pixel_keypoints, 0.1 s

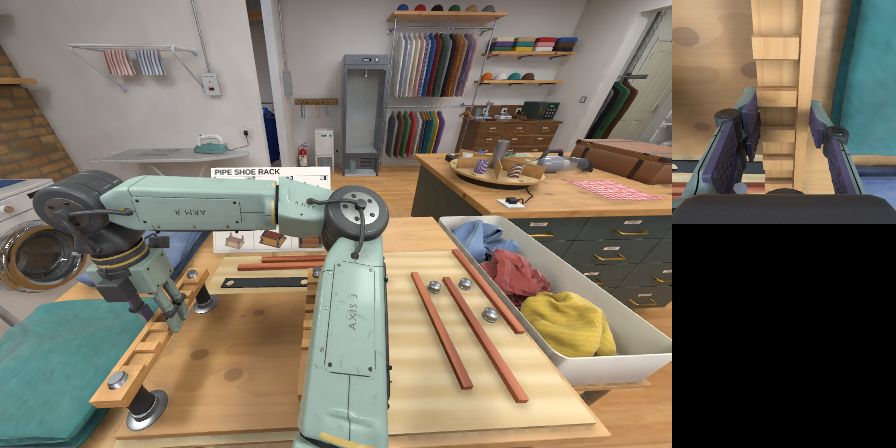R -330 178 428, 0 85 53, -100 2 -3, 43. Base. Camera 511, 0 -85 -52

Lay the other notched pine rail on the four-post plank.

R301574513344640510316642511
